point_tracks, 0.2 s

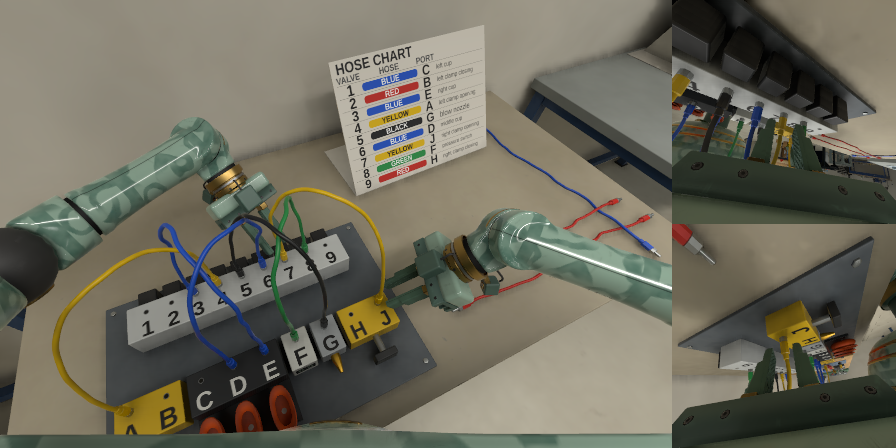R 98 119 536, -70 48 52, 10 80 -59, 25. L -116 34 582, 54 79 29, 65 -61 45, 25. Base. Head 0 53. Camera 581, 0 -60 -80
0: (454.7, 263.1, 0.473)
1: (389.0, 280.1, 0.550)
2: (394.5, 304.3, 0.523)
10: (232.5, 188.5, 0.547)
11: (281.8, 234.0, 0.592)
12: (264.0, 249.2, 0.572)
base: (0.000, 0.000, 0.000)
head: (-0.001, 0.928)

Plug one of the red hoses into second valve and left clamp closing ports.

0: (479.2, 248.7, 0.447)
1: (408.6, 269.4, 0.527)
2: (415.5, 294.2, 0.501)
10: (219.3, 164.9, 0.527)
11: (270.6, 212.9, 0.581)
12: (252.6, 228.1, 0.560)
